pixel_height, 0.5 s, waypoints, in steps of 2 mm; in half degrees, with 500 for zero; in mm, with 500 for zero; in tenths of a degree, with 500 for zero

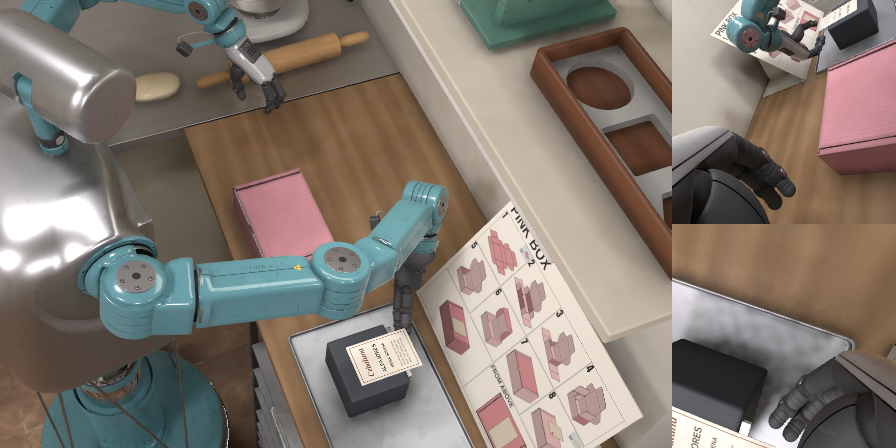R 197 1360 701, -8 21 -98, 2 98 21, 29, tips 15 25 124, 22 69 125, 4 69 125. L -88 1270 1135, 0 100 0, -89 0 47, 46, tips 15 -17 125, 21 -77 126, 4 -77 126. Base. Camera 2353, 5 83 56, 100 -6 0

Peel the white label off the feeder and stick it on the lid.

R402333494500500500501t500500500i500501500m500500500 L254099542500500500501t500500500i500500500m500500500 B500500500
